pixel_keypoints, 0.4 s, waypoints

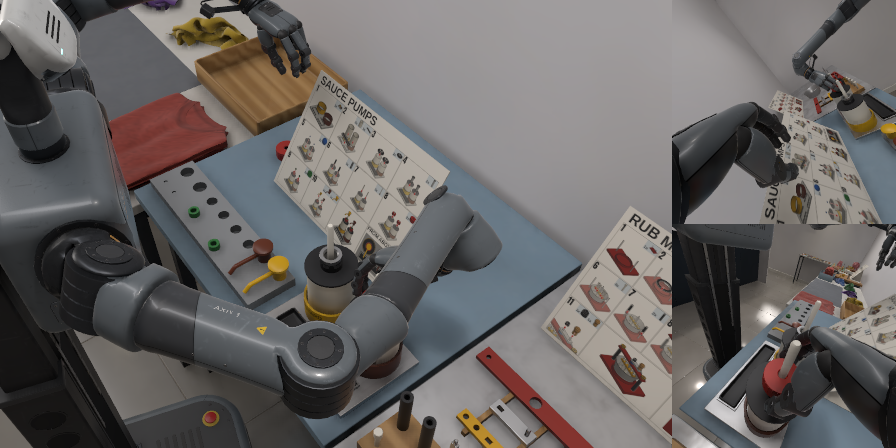R 73 133 1128, -27 81 51, -68 -54 49, 63, tips 17 6 124, 27 86 125, 6 86 125, -13 40 66. L -95 -321 1331, 29 80 52, -71 -19 68, 34, tips 16 -21 124, 26 -72 125, 6 -72 125, -13 -40 66. Base. Camera 1967, 0 -68 -74

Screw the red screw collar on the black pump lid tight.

R563530500555630503527594497t500506500i500492500m500492500r500500500 L433182500t500501500i500499500m500500500r500500500 B500500500
